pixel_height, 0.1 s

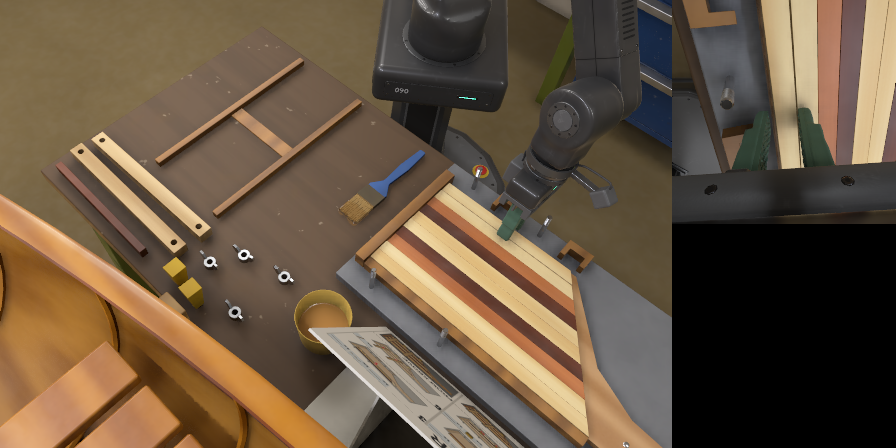R 284 800 494, -16 97 -16, -68 -22 -70, 24. Base. Camera 846, 2 85 53, 100 -2 0

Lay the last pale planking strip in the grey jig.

R509226047 B500500500
